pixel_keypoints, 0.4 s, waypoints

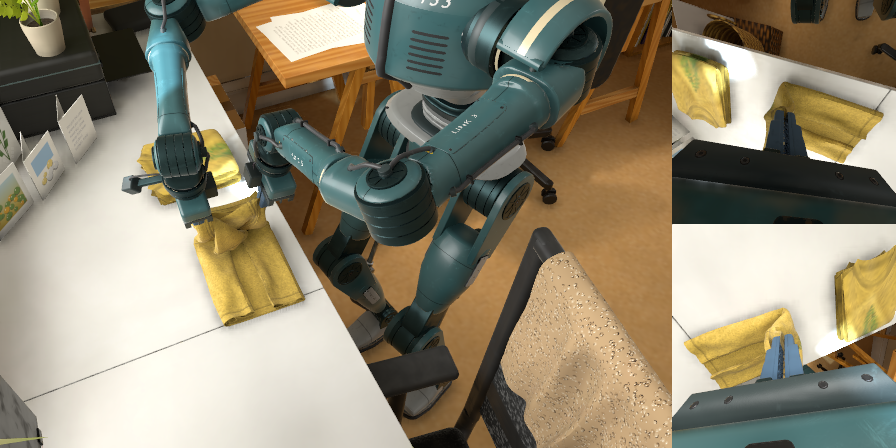R -252 -15 1082, -8 42 90, -37 -85 37, 5. L -133 -47 1115, -23 47 85, 39 85 -37, 3. Base. Camera 931, 1 -66 -75

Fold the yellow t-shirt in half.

R353445498364498499361485497 L439413497432476497427456499 B500500500
